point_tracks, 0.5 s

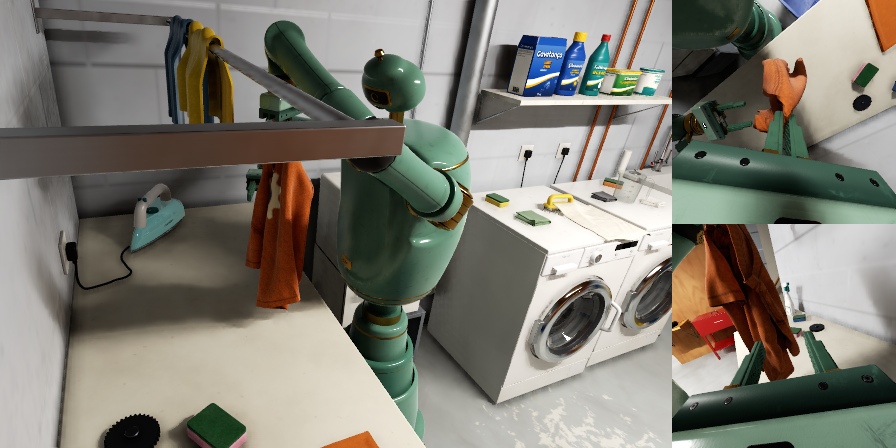R -189 -70 1160, 0 51 -86, -100 -8 -4, 55. L -118 -162 971, -9 89 45, -39 38 -84, 5. Base. Camera 1638, 9 -89 -44
0: (267.7, 176.2, 1.263)
1: (276.2, 197.1, 1.161)
2: (247.1, 194.8, 1.158)
10: (282.1, 91.3, 0.918)
11: (277.3, 149.5, 0.961)
12: (283.1, 146.6, 0.982)
base: (0.000, 0.000, 0.000)

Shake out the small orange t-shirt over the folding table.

0: (267.7, 176.1, 1.262)
1: (276.2, 197.0, 1.161)
2: (247.1, 194.8, 1.158)
10: (282.2, 91.2, 0.918)
11: (277.5, 149.3, 0.961)
12: (283.0, 146.6, 0.982)
